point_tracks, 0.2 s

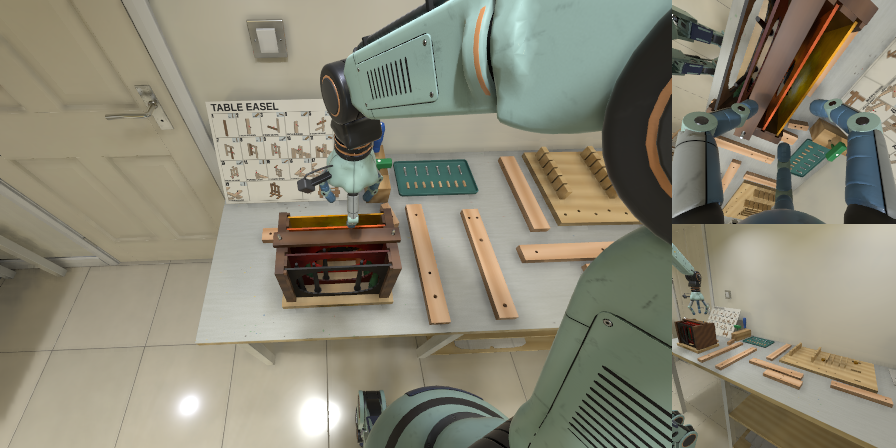R 28 -39 583, 1 54 84, -3 -84 54, 66, tips 0 -41 147, 36 21 147, -36 20 146. Base. Camera 742, 0 -55 -84
0: (351.3, 160.9, 0.482)
1: (350.3, 221.7, 0.559)
2: (347.7, 187.1, 0.606)
3: (0.000, -0.041, 0.147)
4: (0.036, 0.021, 0.147)
5: (-0.036, 0.020, 0.146)
base: (0.000, 0.000, 0.000)

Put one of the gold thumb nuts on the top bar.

0: (353.8, 156.9, 0.480)
1: (352.8, 220.1, 0.556)
2: (349.8, 182.5, 0.606)
3: (0.000, -0.045, 0.147)
4: (0.039, 0.023, 0.147)
5: (-0.039, 0.022, 0.146)
